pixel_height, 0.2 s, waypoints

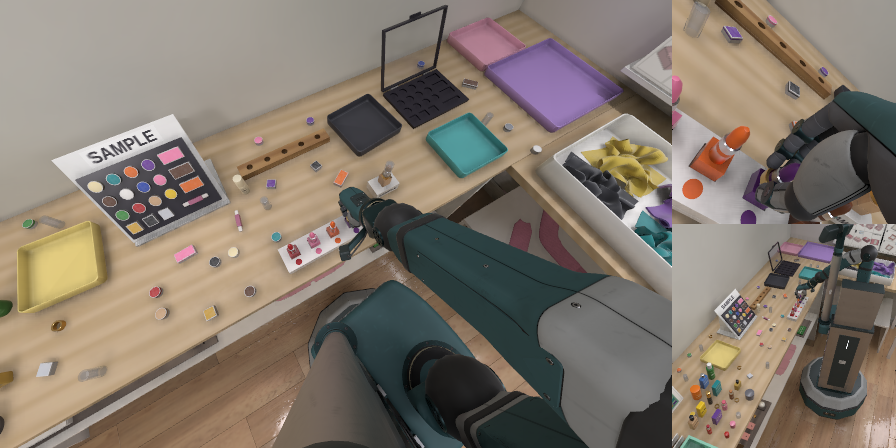R 35 543 229, -2 100 2, -39 -3 92, 15, tips 16 32 125, 21 61 126, 4 63 125. Base. Head 52 69. Camera 606, 0 93 36, 100 0 0

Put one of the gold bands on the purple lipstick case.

R349217056500501500486t501516495i499490497m500494497
